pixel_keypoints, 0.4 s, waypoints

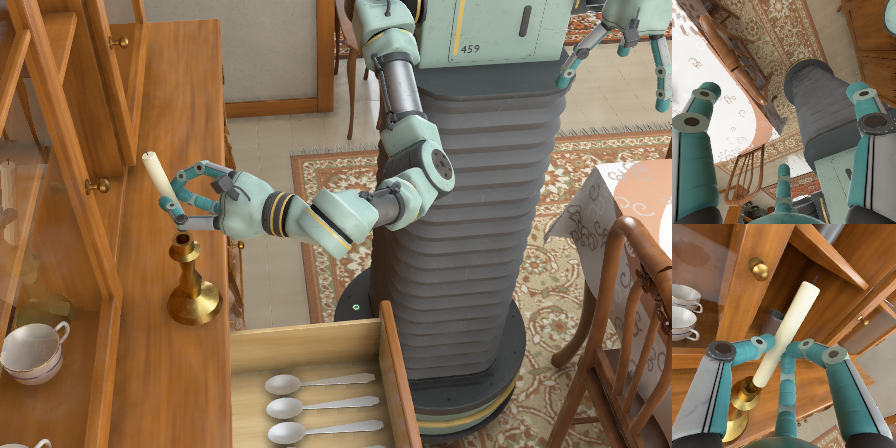R -225 -42 1063, -93 -18 33, 36 -65 67, 11, tips 0 -20 146, 6 8 143, -5 9 142. L 417 -220 1128, -1 70 71, -99 8 -9, 142, tips 0 82 147, 71 -41 147, -71 -41 147. Camera 1119, 1 -70 -71

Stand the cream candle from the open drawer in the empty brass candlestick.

R417485505338469508346456501t499523489i484479482m516484486 L801170500
